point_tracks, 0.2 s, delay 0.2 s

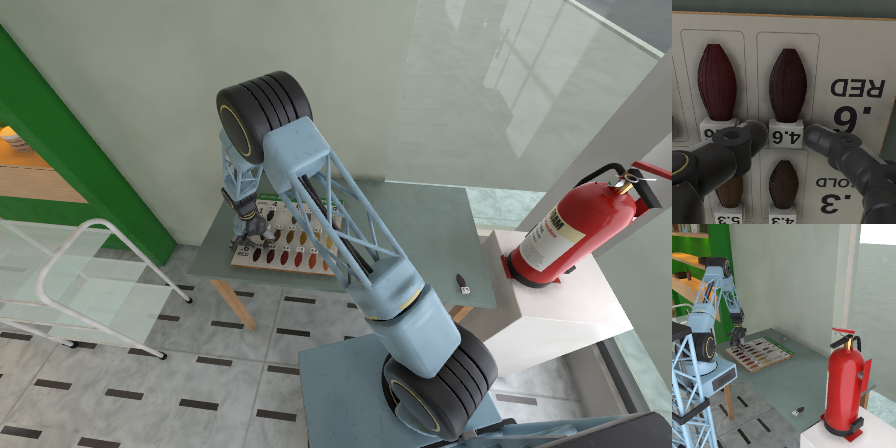R -302 79 1060, 0 63 78, -99 -10 8, 27, tips 0 -25 175, 30 100 175, 0 25 178, -30 95 176. Camera 916, 0 -62 -78
0: (250.6, 224.0, 0.966)
1: (263.8, 243.7, 1.058)
2: (252.2, 242.4, 1.062)
3: (0.000, -0.025, 0.175)
4: (0.030, 0.100, 0.175)
5: (0.000, 0.025, 0.178)
6: (-0.030, 0.095, 0.176)

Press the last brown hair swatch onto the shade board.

0: (251.6, 220.8, 0.950)
1: (265.7, 241.1, 1.042)
2: (252.4, 239.7, 1.046)
3: (0.000, -0.029, 0.175)
4: (0.030, 0.103, 0.173)
5: (0.000, 0.027, 0.178)
6: (-0.030, 0.099, 0.174)
